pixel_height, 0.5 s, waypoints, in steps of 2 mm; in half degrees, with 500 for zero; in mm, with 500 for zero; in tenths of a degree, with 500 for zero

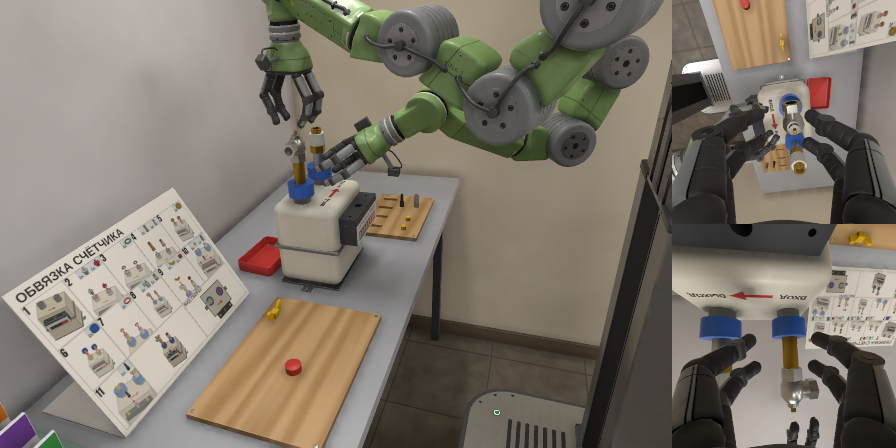R -44 387 1006, -84 51 17, -21 -2 -98, 61, tips 18 -38 146, 18 39 147, -18 37 147, -18 -36 146. L -106 262 980, -1 100 0, -86 -1 51, 44, tips 19 30 146, 18 -30 147, -18 -30 146, -18 31 146. Base. Camera 1370, -3 46 89, 100 7 0

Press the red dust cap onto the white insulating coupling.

R358165480489505468473t500515498i500481497m500482497r500516498 L291166520500500499501t500500500i500499500m500500500r500500501 B500500500
